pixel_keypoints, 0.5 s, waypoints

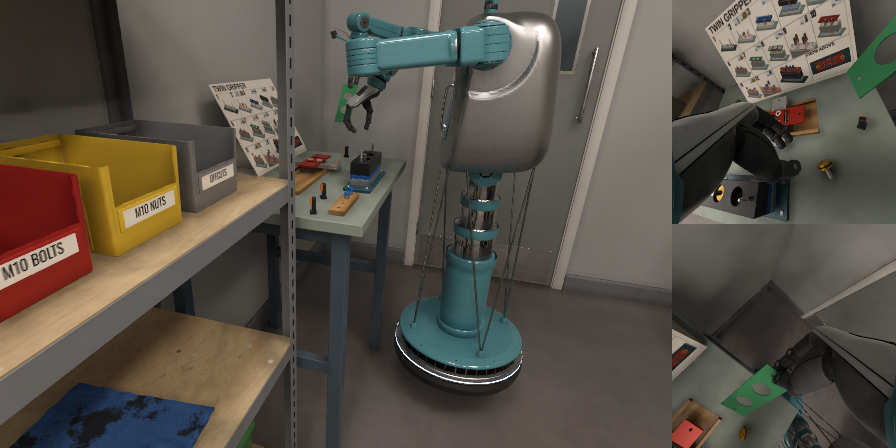R 56 -519 1589, -19 97 -17, 24 21 95, 0, tips 15 43 123, 24 47 125, 6 49 124. L 80 -324 1410, 10 86 50, 96 -21 16, 29, tips 15 -25 124, 24 -69 125, 7 -69 125. Base. Camera 1210, 3 -93 -37

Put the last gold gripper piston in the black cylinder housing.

R519251500t504521490i494484491m497480484 L539322544541376529531375533t500500500i500500500m500500500 B500500500
